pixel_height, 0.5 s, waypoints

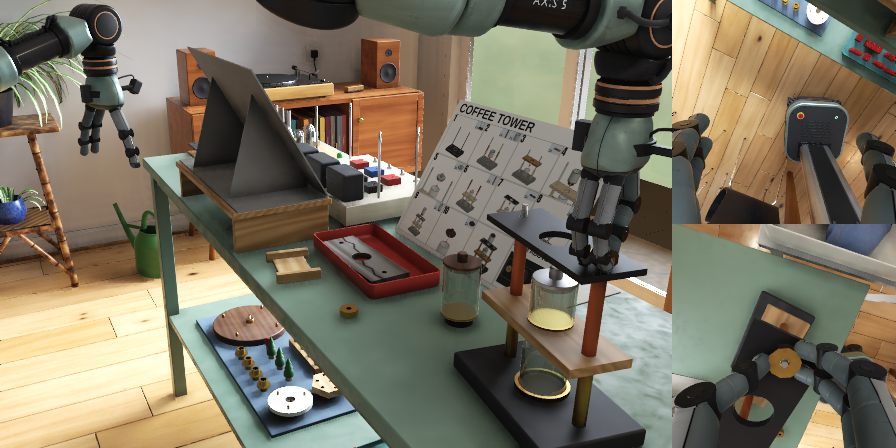R 280 283 662, -1 100 0, -70 0 -71, 19, tips 0 -20 145, 12 17 146, -12 15 147. L -426 332 1253, 0 100 0, 77 0 -64, 126, tips 0 75 145, 12 -74 147, -12 -74 147. Base. Camera 525, 0 36 93, 100 0 0

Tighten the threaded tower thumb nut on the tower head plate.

R602249243500506499505t500497500i500503500m500503500 L110152193500500500500 B500500500
